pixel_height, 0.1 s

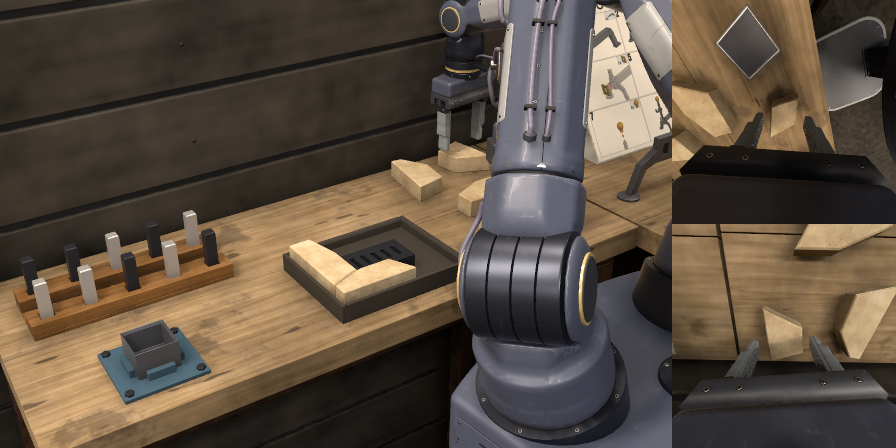R 210 587 1417, 0 100 0, -79 0 -61, 72. L 254 585 1130, 0 100 0, 14 0 -99, 57. Base. Camera 644, -1 47 88, 100 3 0

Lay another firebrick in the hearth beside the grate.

R460137057 L513207058500500499500 B500500500
